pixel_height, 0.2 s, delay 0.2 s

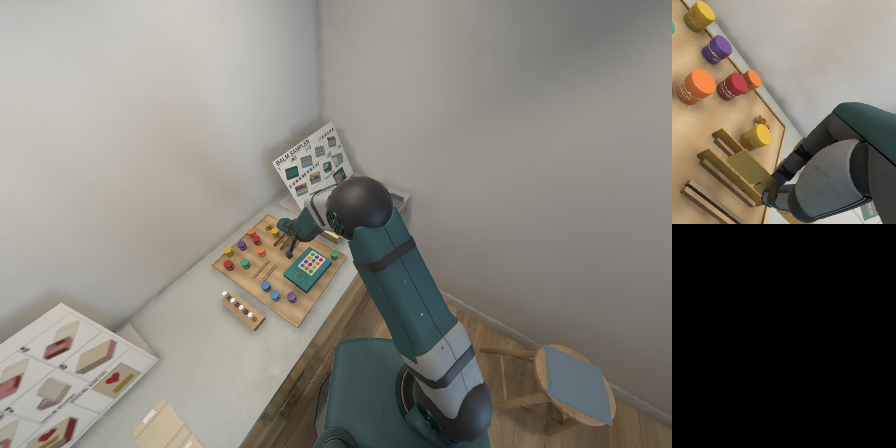R -178 718 526, 5 96 28, -77 -14 62, 0, tips 15 41 124, 17 54 126, 7 44 69. Base. Head 9 51. Camera 815, 0 78 63, 100 0 0

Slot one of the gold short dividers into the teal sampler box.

R294233121489523518500t501504499i500495498m500500500 B500500500
